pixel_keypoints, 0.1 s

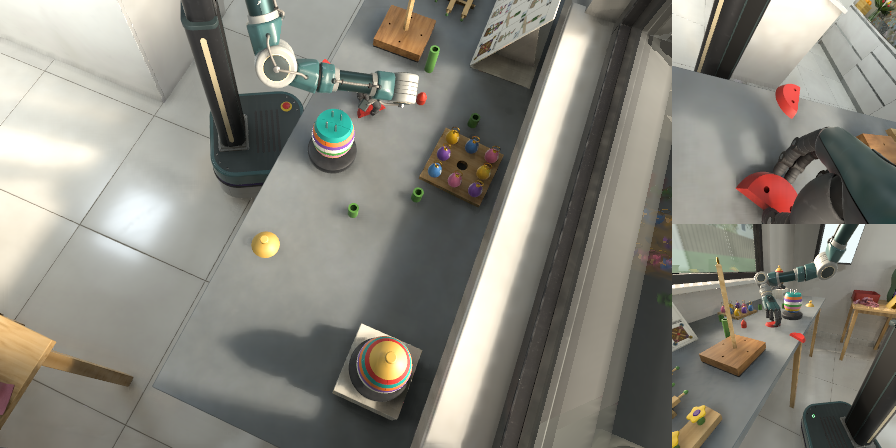R 95 -344 1485, -4 37 93, -49 -82 30, 33, tips 16 22 124, 24 70 125, 6 70 125, -10 41 60, -21 40 55. Base. Camera 2061, 4 -38 -93

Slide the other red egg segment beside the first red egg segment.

R527279502526326503520311500t500506499i500499501m500496499r500500500l500500500
